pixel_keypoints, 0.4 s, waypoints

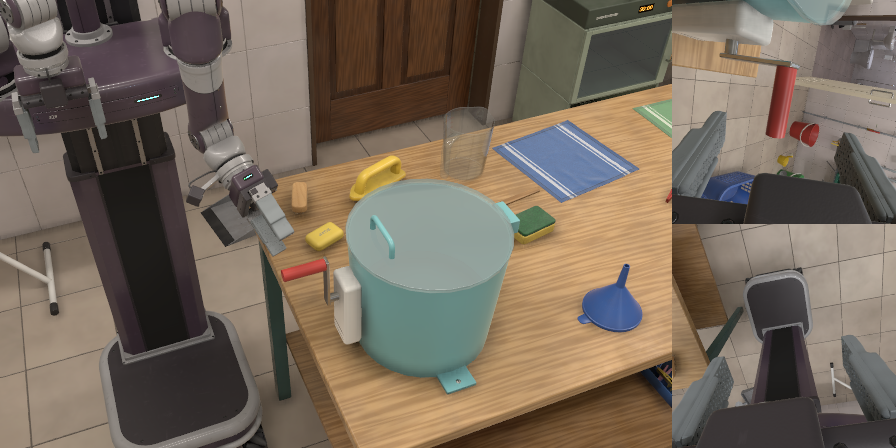R -428 -142 1163, 1 75 66, -93 25 -26, 94. L -95 25 1226, 54 83 -14, 19 -28 -94, 94. Camera 1896, -1 -75 -66

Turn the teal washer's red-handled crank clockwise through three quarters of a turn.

R213266500269355500196378500 L408438500447516515442533485
